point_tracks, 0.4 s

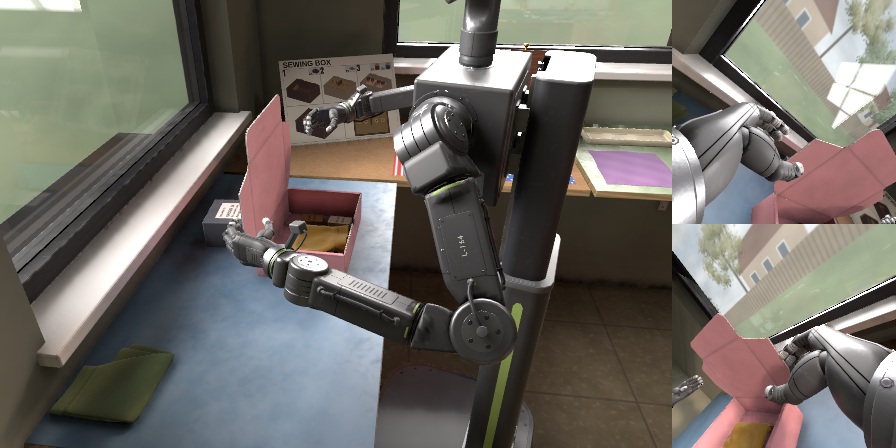R -46 -268 1460, -20 68 -71, -97 -22 7, 41, tips 13 13 105, 17 66 105, 3 66 105, -11 66 102, -23 68 92. L -163 -2 1016, -10 -52 85, 100 -6 8, 42, tips 13 -12 104, 18 -67 106, 4 -67 105, -11 -67 102, -23 -69 92. Base. Camera 753, -1 -85 -52
0: (327.5, 103.5, 1.545)
1: (328.9, 128.3, 1.458)
2: (307.6, 123.8, 1.462)
3: (0.013, 0.013, 0.105)
4: (0.017, 0.066, 0.105)
5: (0.003, 0.066, 0.105)
6: (-0.011, 0.066, 0.102)
7: (-0.023, 0.068, 0.092)
10: (247.3, 257.8, 0.914)
11: (266.5, 221.2, 1.018)
12: (233.7, 223.1, 1.014)
13: (0.013, -0.012, 0.104)
14: (0.018, -0.067, 0.106)
15: (0.004, -0.067, 0.105)
16: (-0.011, -0.067, 0.102)
17: (-0.023, -0.069, 0.092)
base: (0.000, 0.000, 0.000)

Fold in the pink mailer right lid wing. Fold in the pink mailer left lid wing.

0: (326.5, 106.2, 1.558)
1: (321.7, 124.6, 1.458)
2: (301.4, 120.9, 1.474)
10: (247.3, 257.9, 0.914)
11: (266.6, 221.2, 1.018)
12: (233.6, 223.2, 1.014)
15: (0.003, -0.067, 0.105)
